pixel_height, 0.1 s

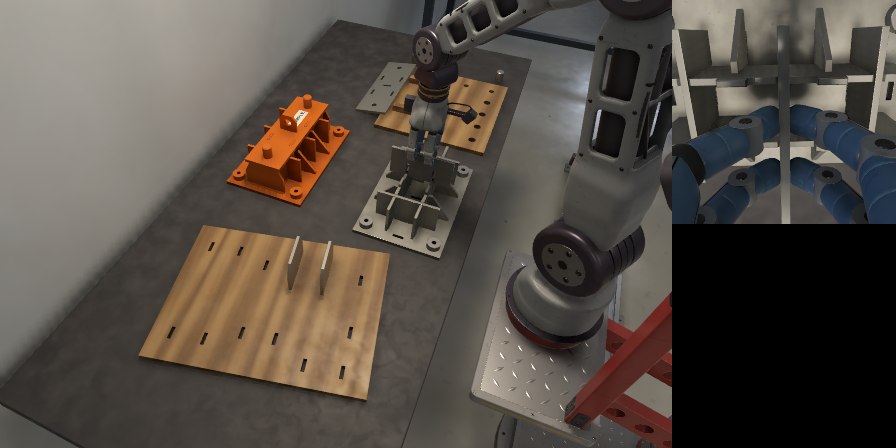R 184 699 806, 0 100 -3, -40 -3 -92, 0, tips 18 -7 146, 18 8 147, -18 8 146, -18 -8 146. Base. Camera 840, 0 75 66, 100 0 0

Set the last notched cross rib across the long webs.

R421162116t500523486i500467478m500468480r500529481 B500500500
